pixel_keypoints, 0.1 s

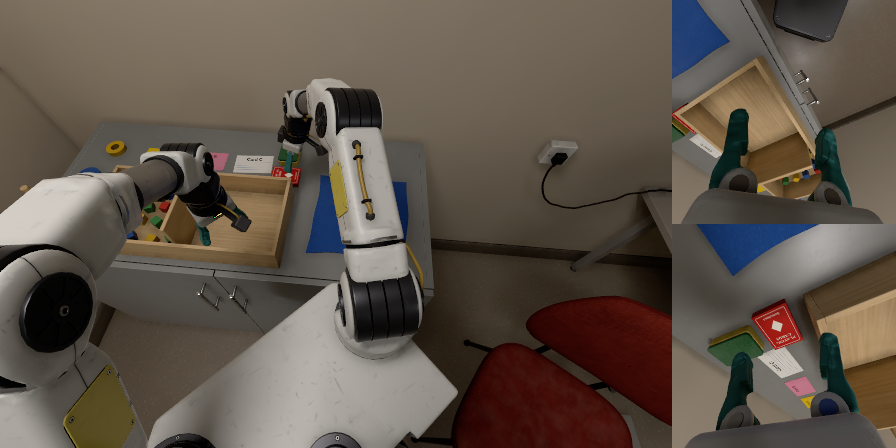R -125 -193 911, -19 48 86, -26 82 -51, 72. L -232 8 648, 0 52 86, -77 55 -33, 72. Camera 804, 0 -52 -86

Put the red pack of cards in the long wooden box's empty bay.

R454362552452388544446421546 L367452500
